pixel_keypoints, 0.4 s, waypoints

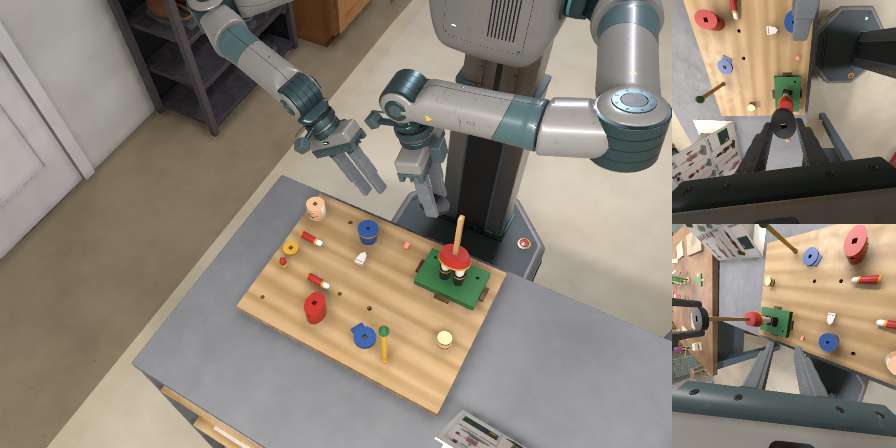R 80 -80 1299, 58 69 43, -63 5 77, 36. L 195 -45 1165, 31 65 70, 39 -76 52, 42. Base. Camera 2101, -7 -57 -82

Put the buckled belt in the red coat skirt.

R504384500544442500527446500 L593394495613447489601475496 B500500500
